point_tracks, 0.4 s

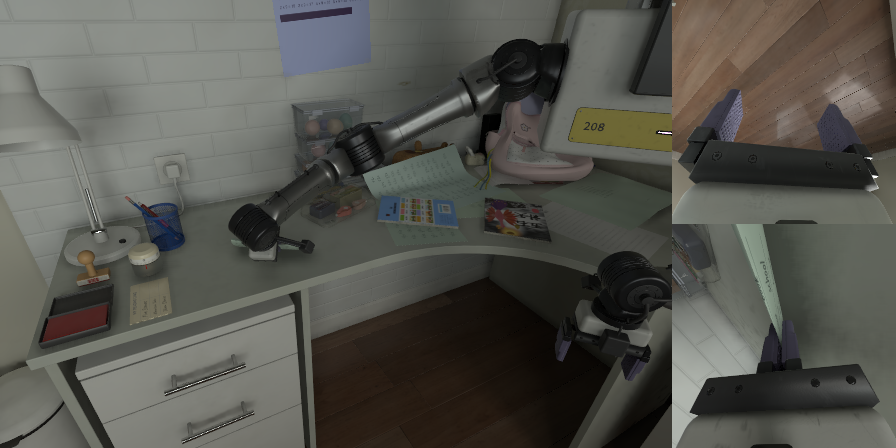R -155 54 888, 5 27 96, -5 96 -27, 2. L 462 240 655, 0 87 49, 92 19 -35, 94. Camera 1263, 0 -87 -49
0: (259.2, 233.0, 0.773)
1: (271.8, 240.7, 0.891)
2: (271.0, 249.5, 0.885)
10: (618.1, 306.2, 0.596)
11: (630.8, 367.6, 0.635)
12: (556.8, 347.1, 0.675)

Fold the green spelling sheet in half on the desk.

0: (259.2, 237.2, 0.771)
1: (271.8, 244.1, 0.890)
2: (270.9, 253.7, 0.883)
10: (618.2, 306.1, 0.596)
11: (630.8, 367.4, 0.636)
12: (556.9, 347.0, 0.675)
